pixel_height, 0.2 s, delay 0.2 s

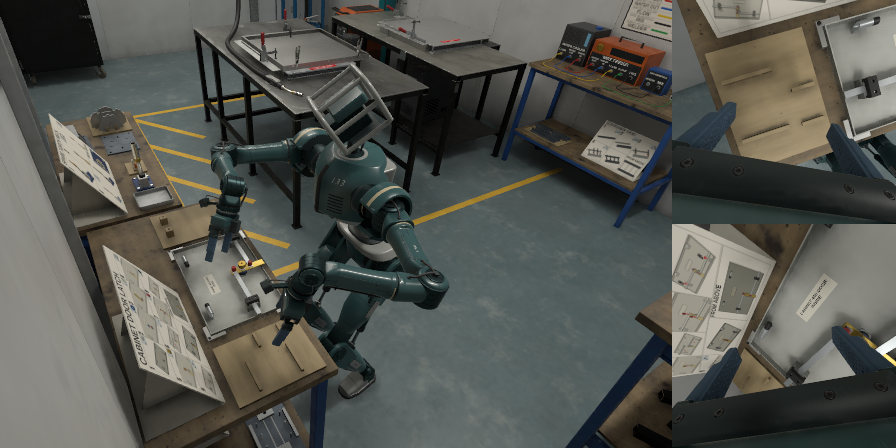R -307 911 998, -22 87 -43, 16 47 87, 110. L -97 917 748, -39 92 -1, -3 -1 100, 110. Base. Camera 1055, 3 62 79, 100 -5 0

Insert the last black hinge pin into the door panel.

R219239171520479520500 L278321138 B500500500
